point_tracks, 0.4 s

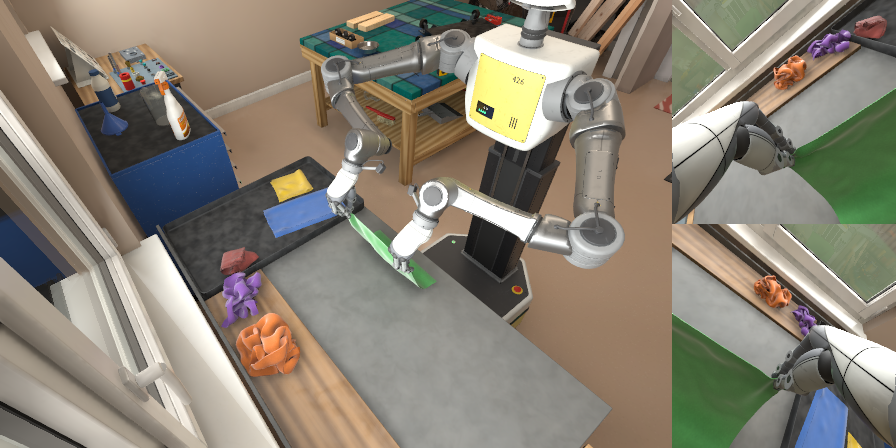R 35 -35 1230, 19 62 76, -78 57 -27, 0, tips 17 44 136, 26 53 135, 6 51 136, -11 52 131. L 190 106 1079, 18 62 76, 78 -56 27, 0, tips 17 -43 135, 27 -54 136, 7 -54 136, -11 -51 132. Base. Camera 1061, -7 -69 -72
0: (339.4, 185.5, 1.138)
1: (348.6, 210.2, 1.232)
2: (343.8, 213.7, 1.227)
3: (0.017, 0.044, 0.136)
4: (0.026, 0.053, 0.135)
5: (0.006, 0.051, 0.136)
6: (-0.011, 0.052, 0.131)
10: (401.4, 235.4, 0.988)
11: (406.3, 259.1, 1.082)
12: (401.0, 263.4, 1.077)
13: (0.017, -0.043, 0.135)
14: (0.027, -0.054, 0.136)
15: (0.007, -0.054, 0.136)
16: (-0.011, -0.051, 0.132)
base: (0.000, 0.000, 0.000)

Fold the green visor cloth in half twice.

0: (332.4, 199.1, 1.152)
1: (340.7, 223.4, 1.245)
2: (335.8, 226.8, 1.239)
3: (0.020, 0.070, 0.126)
4: (0.022, 0.041, 0.131)
5: (0.006, 0.045, 0.132)
10: (392.3, 250.3, 1.001)
11: (396.6, 273.7, 1.094)
12: (391.3, 277.8, 1.088)
13: (0.020, -0.067, 0.126)
14: (0.022, -0.040, 0.130)
15: (0.006, -0.048, 0.132)
